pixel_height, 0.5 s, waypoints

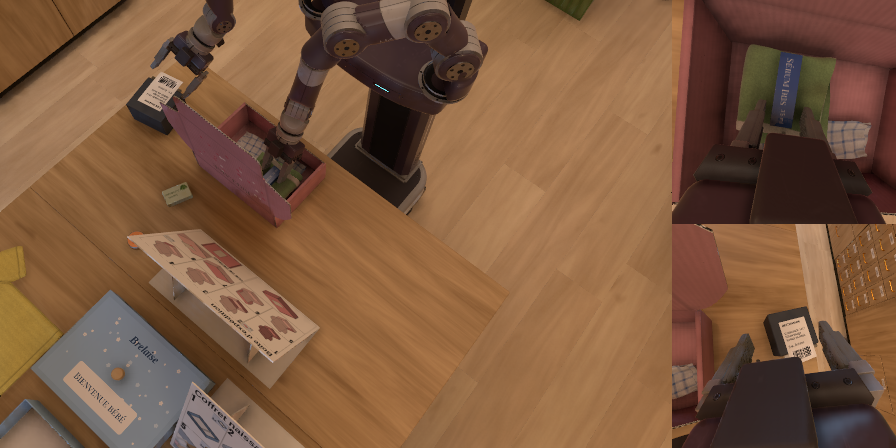R -385 1157 856, -65 71 -29, -71 -43 56, 94. L -121 1305 667, -33 87 -37, -75 1 67, 50. Base. Camera 1355, 3 93 37, 100 -4 0

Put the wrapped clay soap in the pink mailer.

R171078199500500500500 L275164074500500500500 B500500500
